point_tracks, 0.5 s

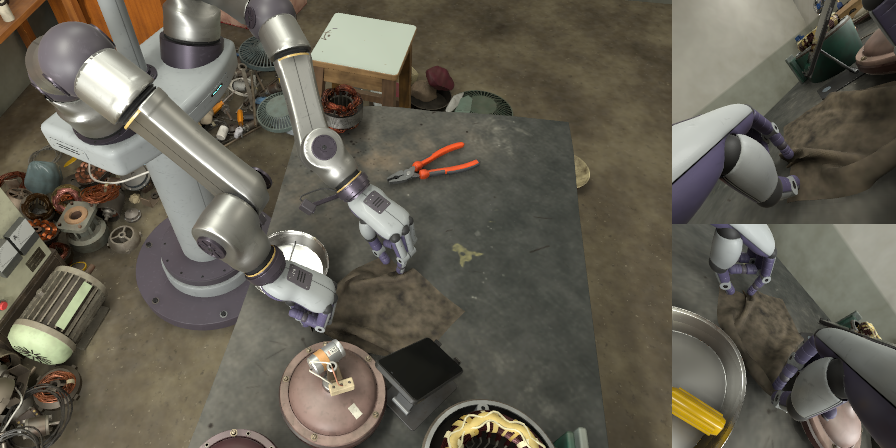R -42 165 871, -3 72 69, 99 11 -8, 0, tips 17 43 136, 23 58 137, 6 33 83, -11 29 75. L 109 70 967, 27 74 62, -73 -26 63, 6, tips 17 -32 136, 24 -71 138, 5 -37 99, -11 -30 88. Camera 833, -1 -61 -79
0: (309.7, 274.0, 0.788)
1: (304.5, 319.3, 0.872)
2: (316.1, 320.7, 0.870)
3: (0.017, 0.043, 0.136)
4: (0.023, 0.058, 0.137)
5: (0.006, 0.033, 0.083)
6: (-0.011, 0.029, 0.075)
10: (378.9, 212.5, 0.893)
11: (387.3, 258.1, 0.975)
12: (398.2, 262.2, 0.959)
13: (0.017, -0.032, 0.136)
14: (0.024, -0.071, 0.138)
15: (0.005, -0.037, 0.099)
16: (-0.011, -0.030, 0.088)

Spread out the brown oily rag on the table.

0: (309.7, 274.0, 0.788)
1: (304.5, 319.2, 0.872)
2: (316.1, 320.7, 0.870)
3: (0.017, 0.047, 0.135)
4: (0.023, 0.055, 0.136)
5: (0.005, 0.033, 0.085)
10: (378.8, 214.3, 0.897)
11: (386.9, 259.4, 0.980)
12: (398.2, 263.8, 0.963)
13: (0.017, -0.031, 0.138)
14: (0.025, -0.071, 0.138)
16: (-0.011, -0.031, 0.088)
